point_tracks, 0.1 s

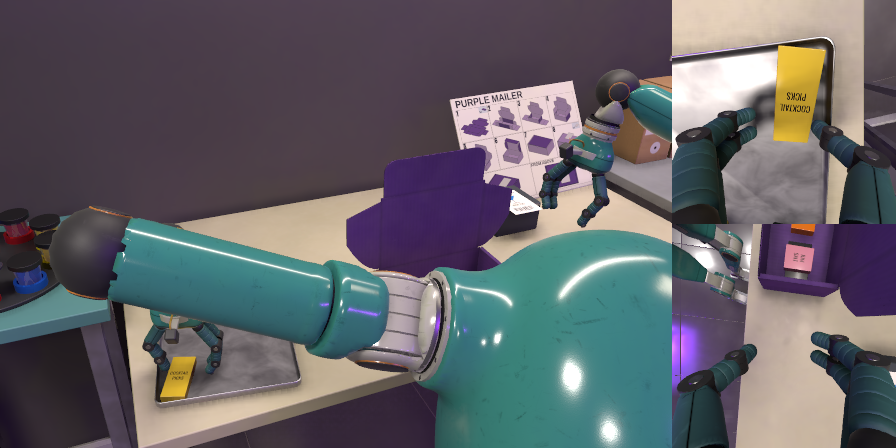R 444 -27 1125, -23 89 39, -51 -45 73, 60, tips 0 -39 145, 12 37 146, -12 38 147. L -256 239 1010, 1 87 48, -100 3 -4, 60, tips 0 39 145, 12 -39 146, -12 -38 147. Base. Camera 713, -1 -88 -48
0: (590.7, 150.2, 1.078)
1: (582.8, 218.1, 1.096)
2: (549.6, 200.2, 1.154)
3: (0.000, -0.039, 0.145)
4: (0.012, 0.037, 0.146)
5: (-0.012, 0.038, 0.147)
10: (176.8, 305.3, 0.952)
11: (162.9, 362.3, 1.008)
12: (209.9, 360.5, 1.011)
13: (0.000, 0.039, 0.145)
14: (0.012, -0.039, 0.146)
15: (-0.012, -0.038, 0.147)
base: (0.000, 0.000, 0.000)

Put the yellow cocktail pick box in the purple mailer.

0: (590.8, 150.1, 1.078)
1: (583.0, 218.1, 1.096)
2: (549.5, 200.1, 1.154)
3: (0.000, -0.040, 0.145)
4: (0.012, 0.037, 0.147)
10: (175.7, 305.3, 0.952)
11: (165.7, 362.1, 1.009)
12: (205.2, 360.6, 1.011)
13: (0.000, 0.030, 0.144)
14: (0.012, -0.031, 0.146)
15: (-0.012, -0.030, 0.146)
